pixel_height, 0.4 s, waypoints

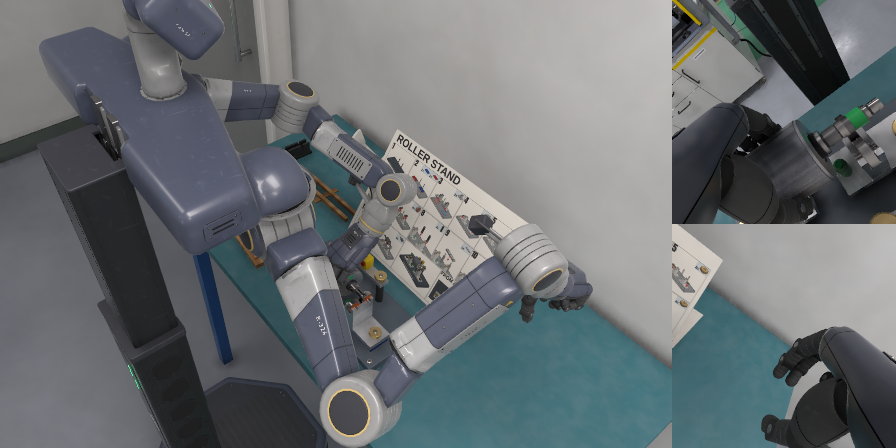R 321 763 565, 0 100 0, 80 0 61, 37, tips 15 21 124, 24 73 125, 6 73 125, -10 40 66, -22 39 60. L 11 1000 831, -3 100 3, 83 1 56, 59, tips 18 -14 125, 21 -88 127, 4 -87 126, -13 -87 121, -27 -87 109. Base. Camera 1130, 0 71 70, 100 0 0

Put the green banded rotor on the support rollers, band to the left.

R538305368500500500501t500500500i500500500m501499500r500500500l500500500 L340276119500500500485t501456485i500517500m501518497r501506500l500501500 B500500500
